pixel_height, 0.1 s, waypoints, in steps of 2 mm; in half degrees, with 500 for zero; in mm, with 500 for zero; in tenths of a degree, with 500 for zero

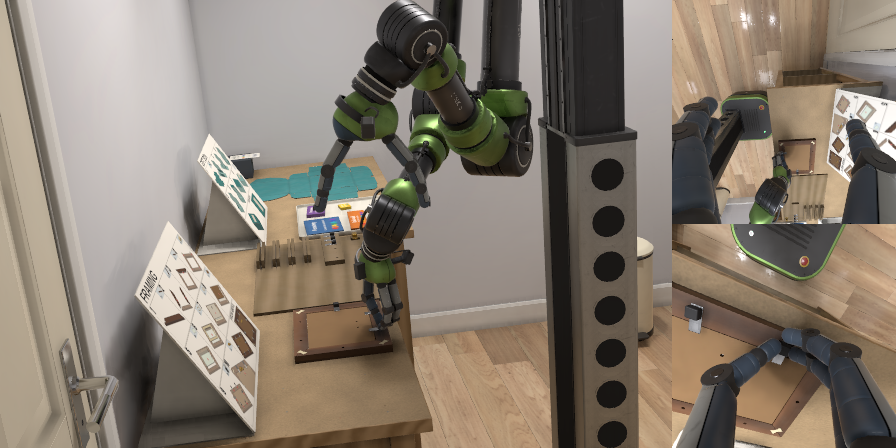R 23 666 1572, 3 100 1, 54 -1 -84, 3, tips 0 -12 145, 12 7 145, -12 11 146. L 18 310 1175, -2 100 -2, -100 -2 8, 126, tips 0 75 145, 12 -74 147, -12 -74 147. Base. Camera 1502, -3 28 96, 99 11 0

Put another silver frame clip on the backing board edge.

R382320417500500502497t500503499i500500500m500496498 L371198596500501500500 B500500500
